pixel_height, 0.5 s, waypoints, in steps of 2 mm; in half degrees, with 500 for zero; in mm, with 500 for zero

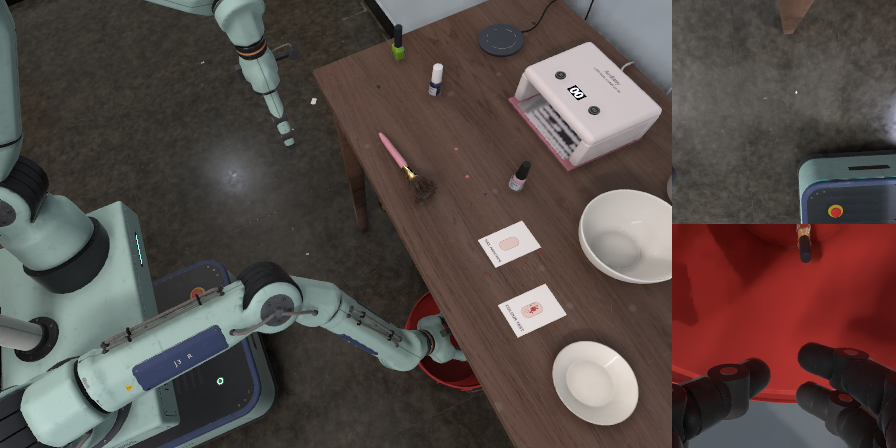R 199 1146 221, 63 73 27, -38 0 92, 18, tips 0 -21 176, 15 19 178, -15 20 178. L -228 722 648, 0 100 0, 38 0 -92, 152, tips 0 92 177, 15 -91 178, -15 -91 178. Camera 1431, -11 89 44, 99 12 0

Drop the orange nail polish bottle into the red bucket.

R462331142500500500532t500484501i500516501m500515500
